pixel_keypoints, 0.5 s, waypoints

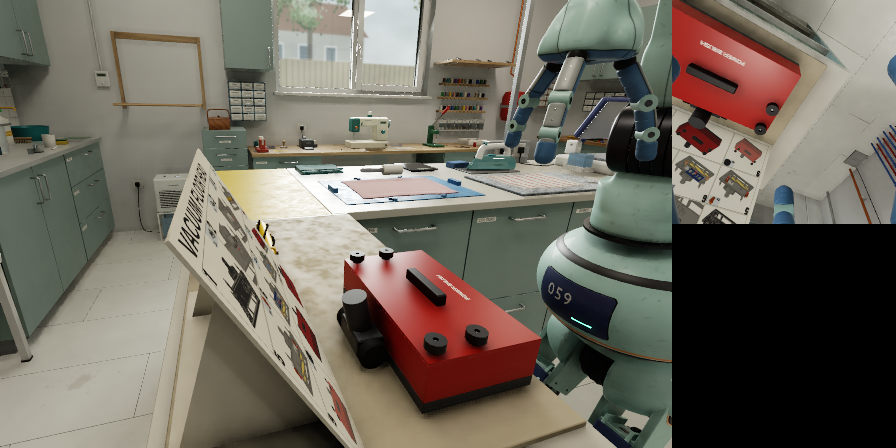R 267 -92 412, -2 94 33, 29 32 -90, 142, tips 0 -82 147, 71 41 147, -71 41 147. Base. Camera 353, 2 -94 -33

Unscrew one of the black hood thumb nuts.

R753209500 B508414504
